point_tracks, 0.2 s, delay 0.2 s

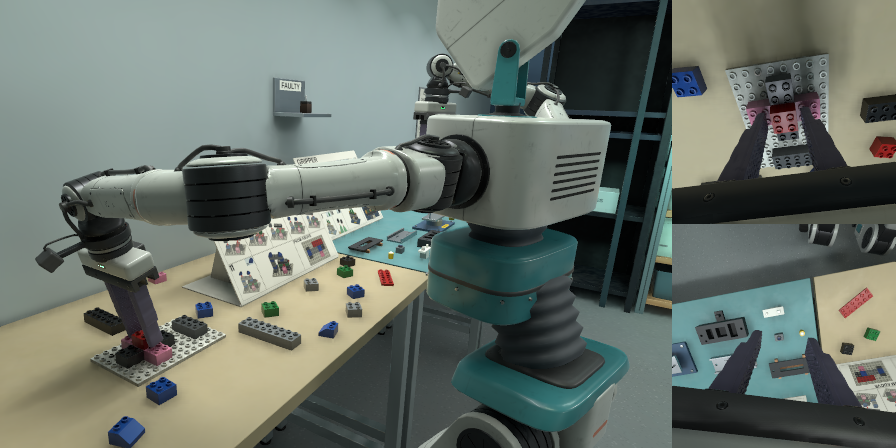R 268 -173 1270, -4 97 26, -76 14 -63, 57. L -332 188 774, 10 89 45, -85 -16 50, 43. Base. Camera 438, 4 -97 -25
0: (433.7, 118.4, 1.239)
1: (438.1, 161.2, 1.294)
2: (421.1, 162.6, 1.246)
10: (120.8, 274.2, 0.720)
11: (131.5, 327.2, 0.790)
12: (154.8, 337.3, 0.758)
base: (0.000, 0.000, 0.000)

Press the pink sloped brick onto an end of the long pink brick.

0: (433.8, 118.3, 1.239)
1: (438.2, 161.1, 1.294)
2: (421.2, 162.5, 1.246)
10: (120.8, 266.7, 0.717)
11: (131.3, 320.6, 0.787)
12: (154.8, 330.6, 0.755)
